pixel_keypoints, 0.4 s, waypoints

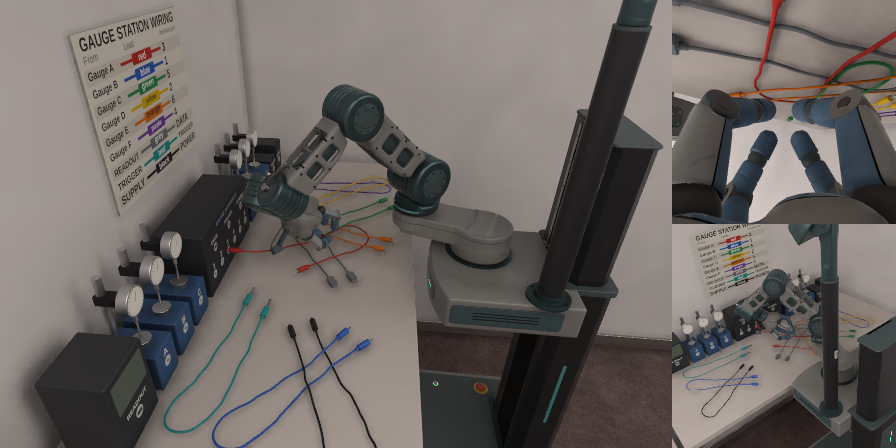R -28 14 1174, 49 29 82, -20 -88 44, 28, tips 0 -24 158, 24 0 157, 0 23 157, -23 0 157. Base. Camera 1566, 0 -85 -52

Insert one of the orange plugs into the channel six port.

R471467540503514508507493505t500500500i500500500m500500500r500500500 B500500500
